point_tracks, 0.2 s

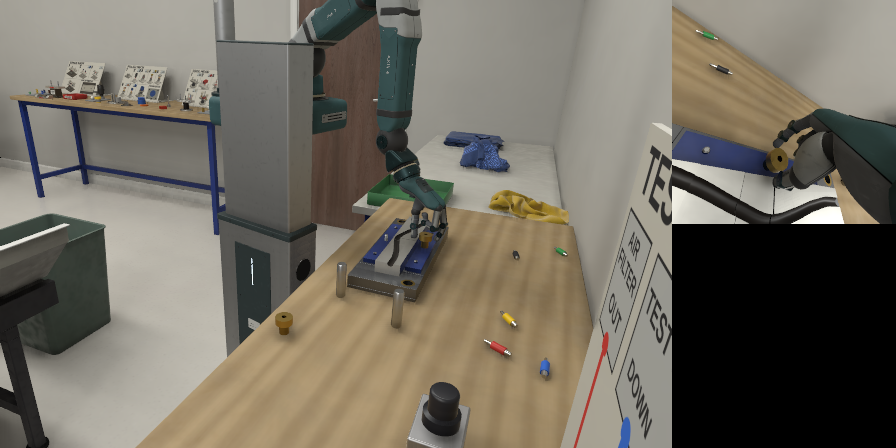R 214 25 1101, -3 93 36, 69 29 -67, 18, tips 2 24 125, 28 69 126, 7 45 69. Base. Camera 490, 4 -93 -36
0: (430.4, 184.8, 1.057)
1: (418.6, 231.0, 1.114)
2: (431.5, 235.7, 1.088)
3: (0.002, 0.024, 0.125)
4: (0.028, 0.069, 0.126)
5: (0.007, 0.045, 0.069)
base: (0.000, 0.000, 0.000)

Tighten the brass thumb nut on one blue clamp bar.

0: (430.5, 184.8, 1.057)
1: (420.9, 231.8, 1.109)
2: (429.1, 234.8, 1.093)
3: (-0.002, 0.034, 0.125)
4: (0.032, 0.059, 0.125)
5: (0.007, 0.045, 0.068)
